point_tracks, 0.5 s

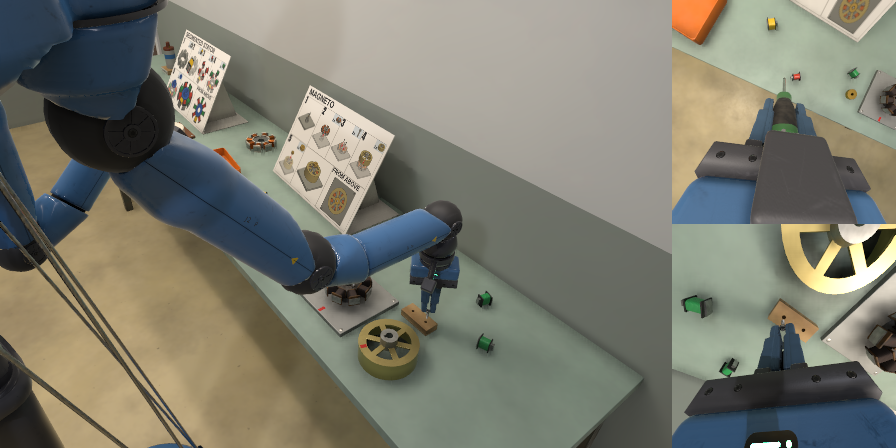R 200 173 1081, 0 81 59, -99 -8 11, 8. L -337 -126 1178, 32 45 83, 78 37 -51, 30. Base. Camera 836, 1 -81 -59
0: (434.4, 260.6, 1.011)
1: (434.2, 303.8, 1.080)
2: (421.3, 302.5, 1.083)
10: (159.9, 139.1, 1.078)
11: (198.1, 172.8, 1.165)
12: (184.7, 165.9, 1.191)
base: (0.000, 0.000, 0.000)

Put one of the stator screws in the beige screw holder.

0: (433.6, 264.4, 1.015)
1: (432.9, 307.1, 1.084)
2: (421.0, 306.0, 1.087)
10: (159.9, 139.2, 1.078)
11: (194.1, 170.7, 1.173)
12: (188.6, 167.9, 1.183)
